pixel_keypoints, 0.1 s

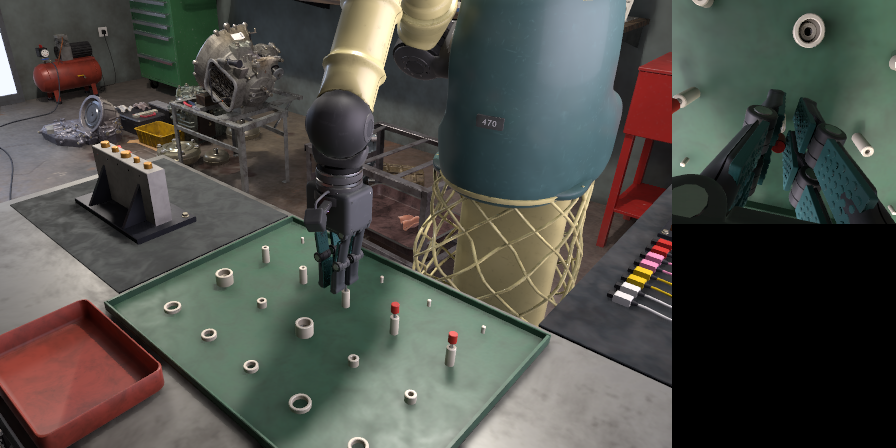R 4 74 813, 0 88 48, -73 -33 60, 11. Camera 522, 0 -88 -48

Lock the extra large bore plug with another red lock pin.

R501441484507557487494547484
